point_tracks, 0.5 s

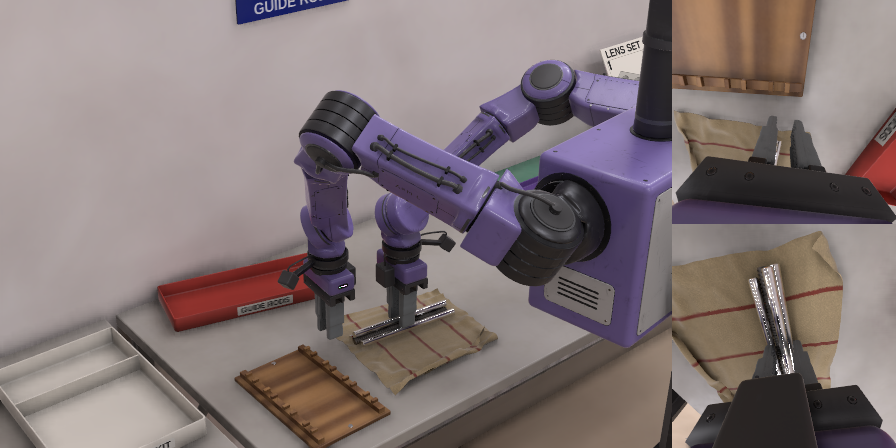R 119 166 1816, 3 89 46, -51 -38 77, 26. L -11 180 1749, 2 88 47, -51 -39 77, 22. Base. Camera 1815, -2 -89 -46
0: (400.7, 256.4, 1.761)
1: (407.6, 319.7, 1.799)
2: (393.4, 308.3, 1.834)
10: (327.3, 266.6, 1.693)
11: (323.1, 320.1, 1.765)
12: (335.1, 331.4, 1.733)
base: (0.000, 0.000, 0.000)

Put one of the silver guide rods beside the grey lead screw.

0: (400.6, 256.0, 1.761)
1: (406.1, 318.2, 1.802)
2: (394.7, 308.9, 1.830)
10: (327.3, 266.5, 1.693)
11: (323.1, 320.1, 1.765)
12: (335.1, 331.3, 1.733)
